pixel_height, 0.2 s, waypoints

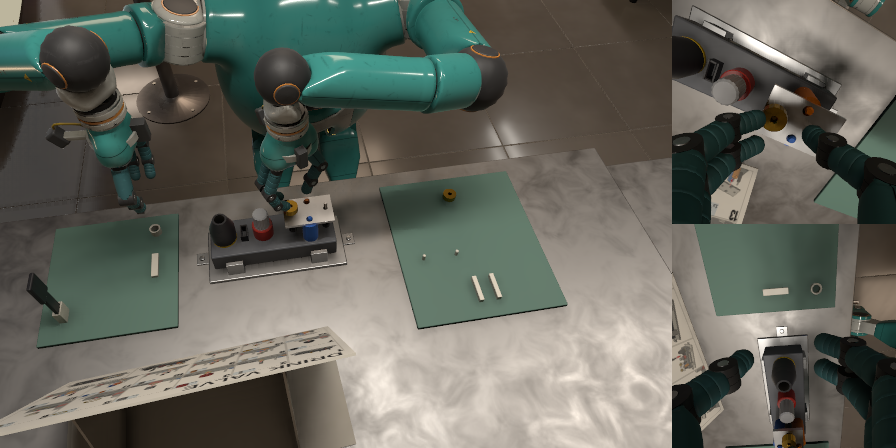R -292 615 493, 1 100 0, -14 0 99, 48, tips 0 -33 146, 12 32 146, -12 32 147. L -64 669 527, 0 100 0, 84 0 55, 29, tips 0 23 145, 12 -22 146, -12 -23 146. Base. Camera 821, 1 82 57, 100 -1 0

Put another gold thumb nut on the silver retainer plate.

R139187205500500500501t500500500i500499500m500500500 L302188156500483500501t500500500i500499500m500500500 B500500500
